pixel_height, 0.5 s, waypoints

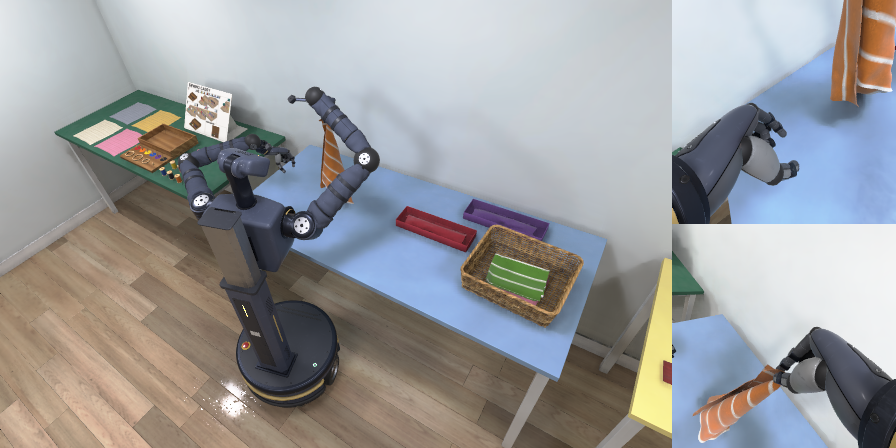R -137 865 1576, 4 98 21, 19 -21 96, 0, tips 15 38 126, 17 51 126, 6 45 63, -11 43 56, -22 42 51. L -354 1158 1654, 23 96 -18, -75 6 -66, 26, tips 15 -19 124, 15 -75 125, 6 -44 74, -10 -40 66, -21 -39 60. Base. Camera 1336, -7 69 72, 99 10 0

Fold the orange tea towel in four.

R325116472499532500500t501515495i502487495m500500500r500500500l501499500 L292167177487470490501t499501500i499500500m500501500r500500500l500500500 B500500500
